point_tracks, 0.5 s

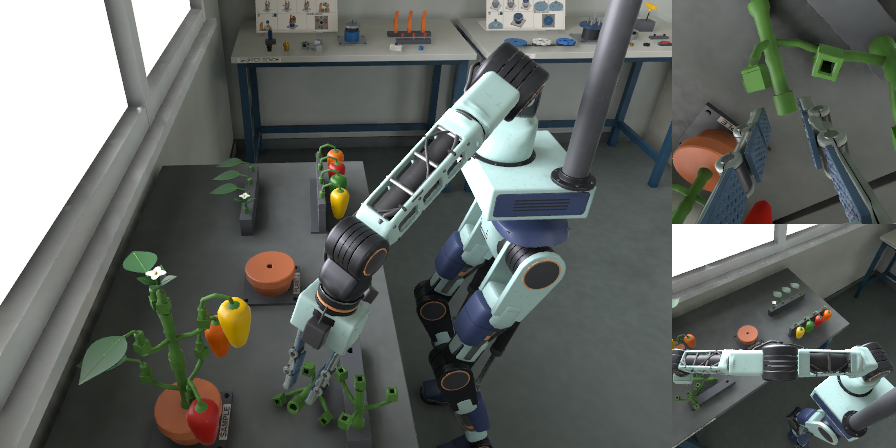R -53 259 885, -29 81 51, 84 47 -27, 31. Base. Camera 821, 0 -82 -58
0: (323.2, 330.2, 0.824)
1: (289.7, 373.9, 0.892)
2: (315.5, 391.3, 0.878)
base: (0.000, 0.000, 0.000)

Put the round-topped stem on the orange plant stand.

0: (320.8, 343.6, 0.843)
1: (286.0, 386.2, 0.908)
2: (311.3, 403.7, 0.894)
